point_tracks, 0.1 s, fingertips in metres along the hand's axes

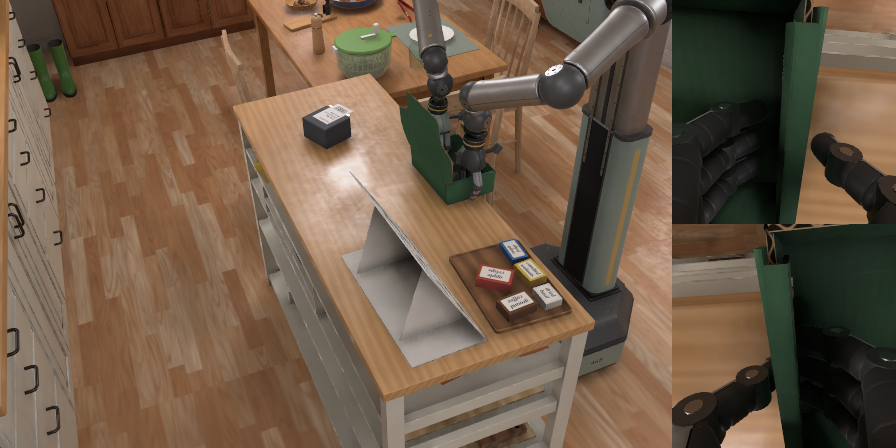R 302 -227 2208, -1 77 63, 34 60 -73, 4, tips 0 -6 142, 23 15 145, 0 15 145, -23 16 145. L 378 -99 2036, 0 79 61, 34 57 -75, 34, tips 0 29 145, 23 -20 147, 0 -23 146, -23 -23 147. Base. Camera 1259, -7 -78 -63
0: (435.5, 116.8, 2.132)
1: (430.2, 148.2, 2.217)
2: (433.5, 152.2, 2.200)
3 thumb: (0.000, -0.006, 0.142)
4 index: (0.023, 0.015, 0.145)
5 middle: (0.000, 0.015, 0.145)
6 ring: (-0.023, 0.016, 0.145)
10: (471.4, 152.8, 1.963)
11: (471.3, 193.6, 2.016)
12: (462.2, 183.6, 2.056)
13 thumb: (0.000, 0.029, 0.145)
14 index: (0.023, -0.020, 0.147)
15 middle: (0.000, -0.023, 0.146)
16 ring: (-0.023, -0.023, 0.147)
base: (0.000, 0.000, 0.000)

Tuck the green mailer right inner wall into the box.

0: (430.0, 118.4, 2.129)
1: (425.1, 150.2, 2.212)
2: (427.9, 153.5, 2.198)
3 thumb: (0.000, 0.014, 0.130)
4 index: (0.023, 0.003, 0.141)
5 middle: (0.000, 0.004, 0.141)
6 ring: (-0.023, 0.003, 0.140)
10: (465.8, 155.0, 1.960)
11: (465.1, 195.1, 2.016)
12: (457.5, 186.4, 2.050)
13 thumb: (0.000, 0.025, 0.145)
14 index: (0.023, -0.015, 0.147)
15 middle: (0.000, -0.018, 0.146)
16 ring: (-0.023, -0.018, 0.147)
